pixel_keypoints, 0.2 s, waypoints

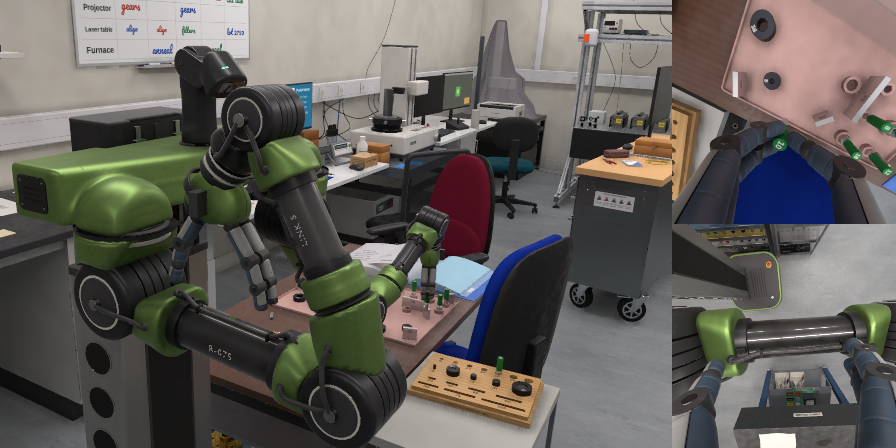R -153 78 833, -3 96 29, 88 17 -45, 126, tips 0 -75 146, 12 74 147, -12 74 147. L 267 200 1860, -3 98 20, 15 -20 97, 3, tips 0 11 144, 12 -8 146, -12 -11 146. Base. Camera 1586, 3 -96 -29

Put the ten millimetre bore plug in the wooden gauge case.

R381455500340571500429605500 L600554462598615460598617464t500491496i500507497m500508497 B500500500
